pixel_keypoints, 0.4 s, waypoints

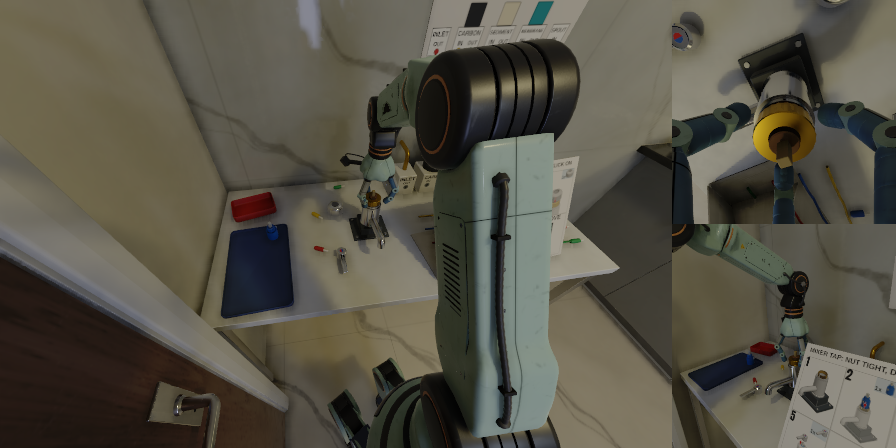R 112 -81 731, 0 67 74, 68 -55 50, 61, tips 0 -38 147, 33 20 146, -33 19 147. Base. Camera 632, 0 -67 -74

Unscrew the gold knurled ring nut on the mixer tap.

R541408500521458529550459471t500499500i500500500m500500500 B500500500
